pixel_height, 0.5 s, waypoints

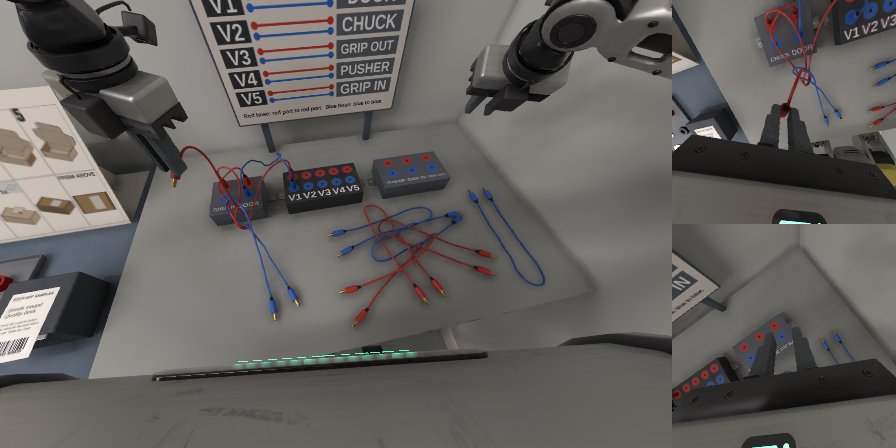R 274 237 417, 12 82 56, 98 0 -20, 24. L -244 230 253, -6 100 2, 95 7 -31, 12. Base. Head -3 57. Camera 466, 0 84 54, 100 0 0

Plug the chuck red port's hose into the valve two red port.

R480106228 L255129235547458491488 B500500500 E500499
